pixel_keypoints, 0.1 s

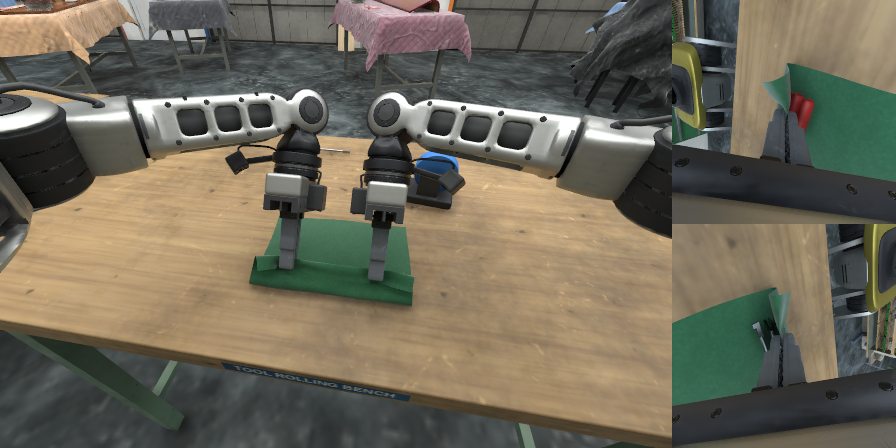R 57 66 403, -11 99 9, -13 8 -99, 2. L -70 52 419, -10 99 9, 14 -8 99, 2. Base. Camera 1209, 0 -73 -68

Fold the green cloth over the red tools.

R548443542539566505539569516 L462432541455549503451551514 B500500500
